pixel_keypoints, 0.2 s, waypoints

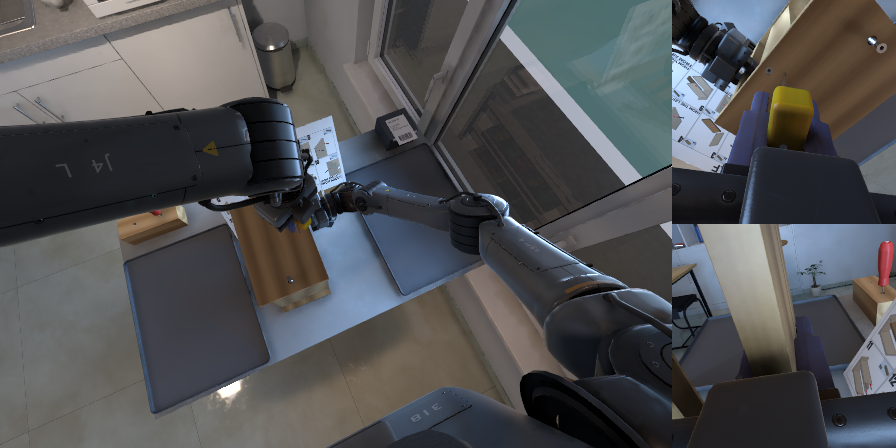R -149 -1 787, -93 35 -13, -37 -88 30, 20. L -79 -10 555, 0 33 94, -62 74 -26, 26. Base. Camera 963, 0 -33 -94

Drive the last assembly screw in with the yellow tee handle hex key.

R485474499446504503443493495 L445458468455505480459492470 B501500500
